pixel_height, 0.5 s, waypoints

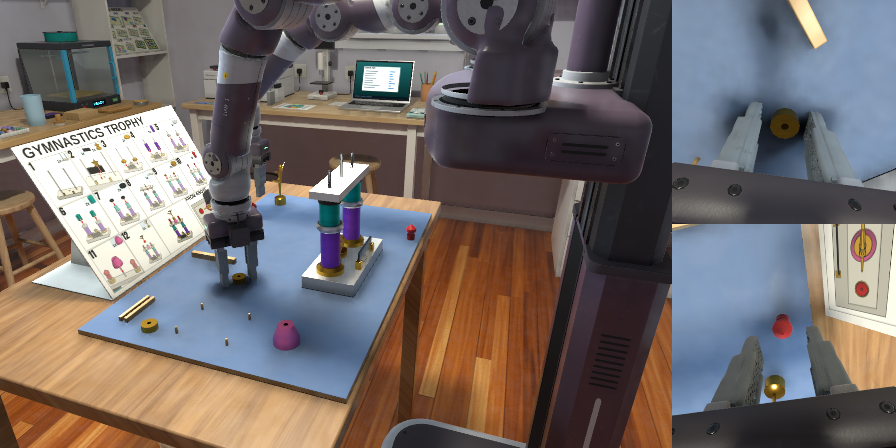R -207 395 1107, 0 100 0, -94 0 34, 42. L -182 448 786, 0 100 0, 90 0 44, 42. Base. Camera 471, 0 40 92, 100 0 0

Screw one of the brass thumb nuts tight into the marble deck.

R250189076 L237274024500500500459 B500500500
